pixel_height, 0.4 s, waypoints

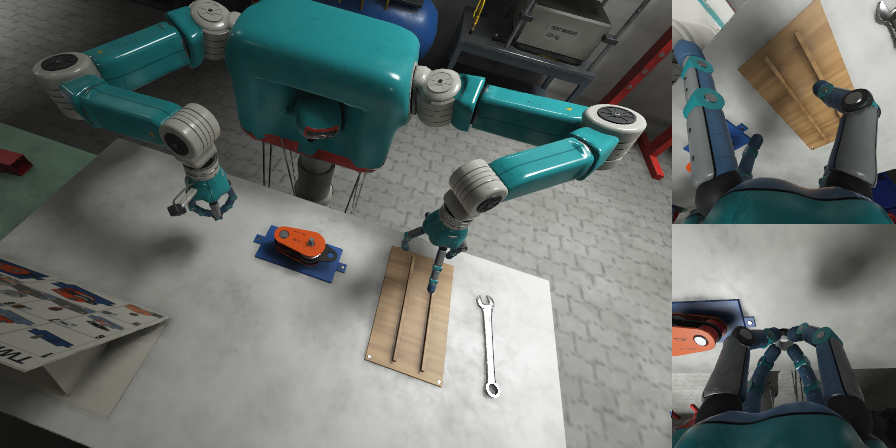R -189 575 405, 0 100 -1, -42 1 91, 14, tips 0 -14 122, 14 0 122, 0 14 122, -14 0 122. L 278 567 334, 0 100 0, 99 0 -14, 82, tips 0 48 123, 92 0 112, 0 -48 123, -95 0 110. Base. Camera 703, 11 82 56, 99 -13 0

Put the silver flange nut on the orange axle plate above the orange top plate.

R282221134500470500486t500512494i483500490m500483491r517500491 L427250136500500500501t500500500i503500497m500499500r497500497 B500500500
